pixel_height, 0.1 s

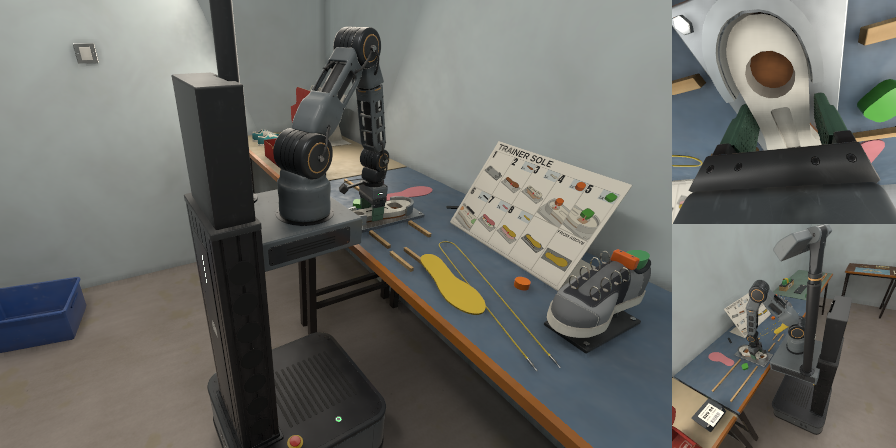R 125 567 1201, 0 100 1, -41 -1 91, 68. Base. Camera 599, 0 45 89, 100 -1 0

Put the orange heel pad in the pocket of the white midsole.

R371211033501500500500 B500500500
